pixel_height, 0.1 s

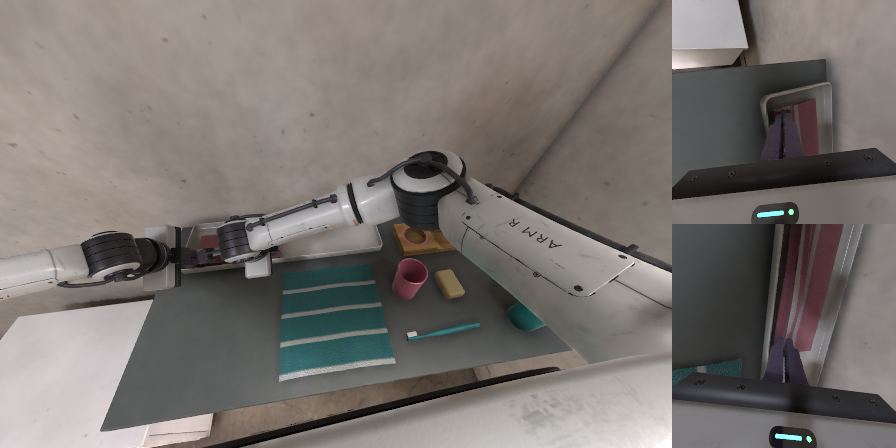R -180 519 358, -8 85 52, -12 -52 84, 4. L -372 519 331, -7 85 52, -12 -52 84, 4. Base. Head -11 49. Camera 546, 0 75 66, 100 0 0

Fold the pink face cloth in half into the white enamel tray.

R271250026500500500514 L198258026500500500515 B500500500
